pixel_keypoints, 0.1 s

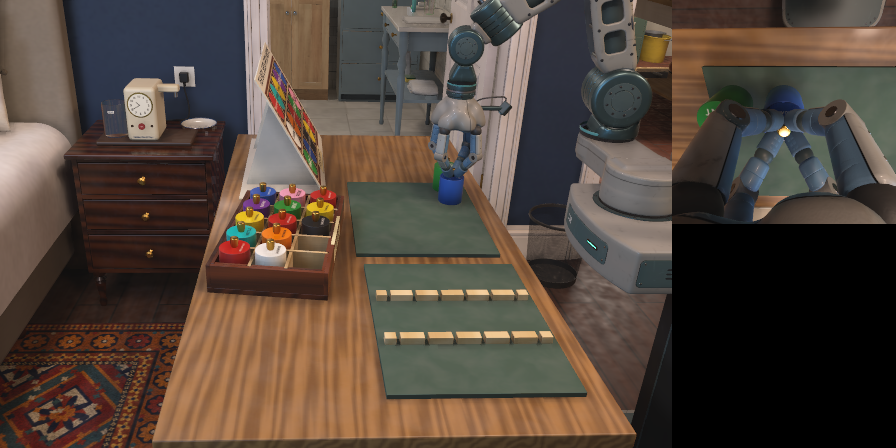R 251 -119 1431, -2 90 43, -68 30 -67, 8, tips 0 -14 156, 14 0 156, 0 14 156, -14 0 156. Base. Camera 585, 2 -90 -43

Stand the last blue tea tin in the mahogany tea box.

R621325495618406494612409497t500508495i487500492m500486492r514500492 B500500500
